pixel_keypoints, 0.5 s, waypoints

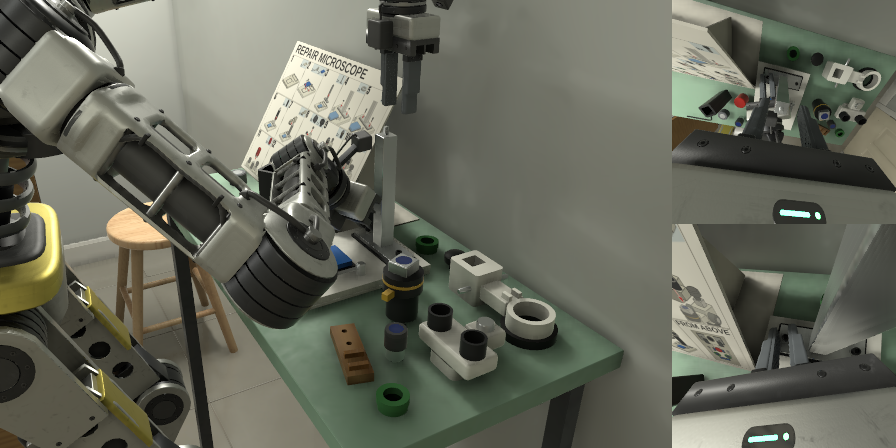R 51 -4 995, 48 37 80, 77 26 -58, 13. L 90 -176 877, 1 90 44, 48 39 -79, 40. Base. Camera 484, -1 -90 -44

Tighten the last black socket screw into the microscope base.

R484440522527492499534498503 L565184500573322500550308500 B500500500
